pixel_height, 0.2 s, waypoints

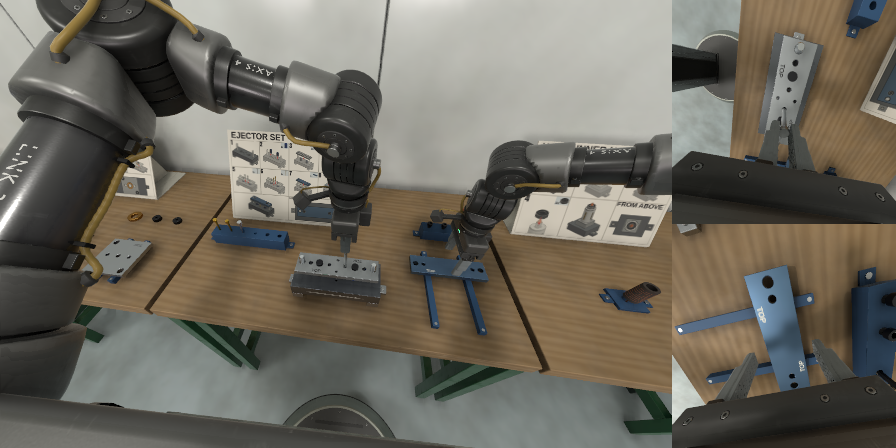R 323 507 361, 0 100 0, 14 0 99, 76. L 22 389 316, 0 100 0, 14 0 99, 13. Base. Camera 579, 0 72 70, 100 0 0

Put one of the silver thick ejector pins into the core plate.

R452257072 L344244185500500500499
